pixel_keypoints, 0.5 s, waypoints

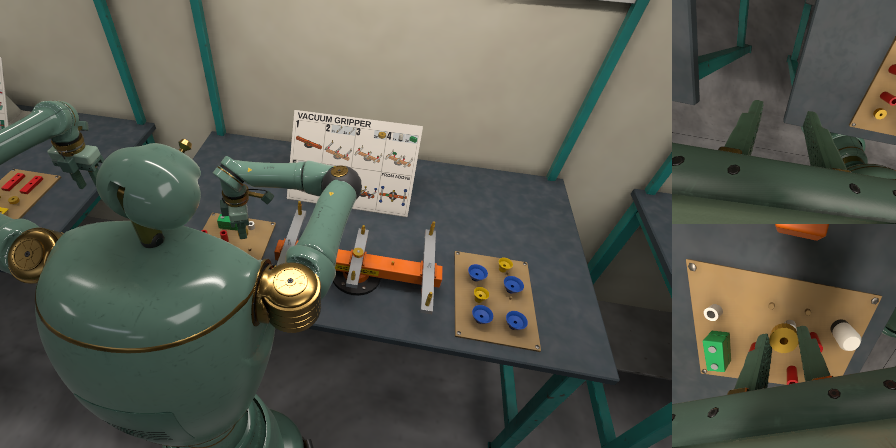R -267 17 1219, -4 68 73, 21 72 -66, 29. L -662 -105 1151, -2 69 72, 98 15 -11, 45. Base. Camera 1019, 3 -69 -72

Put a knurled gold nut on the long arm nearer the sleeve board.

R424456483423498476434508491 L237386500267443500245438500 B500500500
